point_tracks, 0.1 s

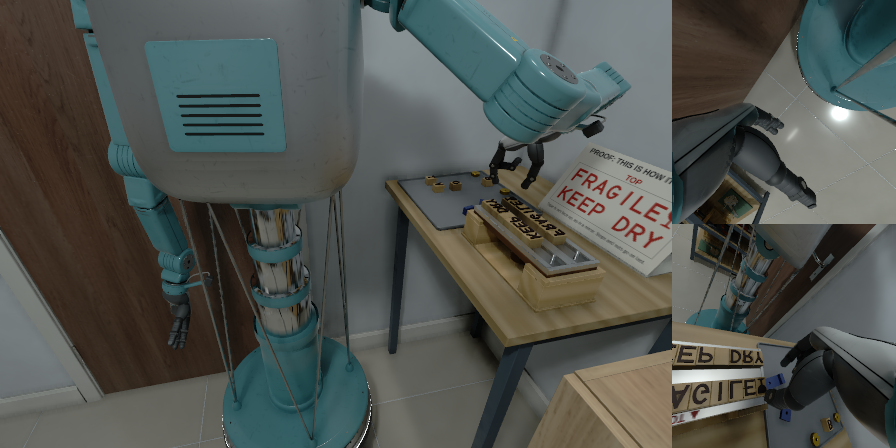R 381 -94 762, 3 85 52, -88 -23 42, 26, tips 15 18 124, 15 76 125, 7 43 74. L -415 308 907, -2 92 -40, 23 -38 -90, 96, tips 15 12 123, 21 -106 124, 4 -106 125. Base. Camera 1268, -3 -85 -52
0: (523.4, 124.8, 0.699)
1: (521.3, 181.7, 0.752)
2: (498.2, 178.0, 0.772)
3: (0.015, 0.018, 0.124)
4: (0.015, 0.076, 0.125)
5: (0.007, 0.043, 0.074)
10: (184.0, 295.5, 0.955)
11: (170.7, 339.9, 0.855)
12: (178.9, 343.4, 0.959)
13: (0.015, 0.012, 0.123)
14: (0.021, -0.106, 0.124)
15: (0.004, -0.106, 0.125)
base: (0.000, 0.000, 0.000)

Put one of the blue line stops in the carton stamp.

0: (521.2, 123.4, 0.709)
1: (519.4, 178.9, 0.765)
2: (496.3, 176.6, 0.779)
4: (0.015, 0.075, 0.125)
10: (184.0, 295.7, 0.954)
11: (170.6, 340.1, 0.854)
12: (178.9, 343.6, 0.958)
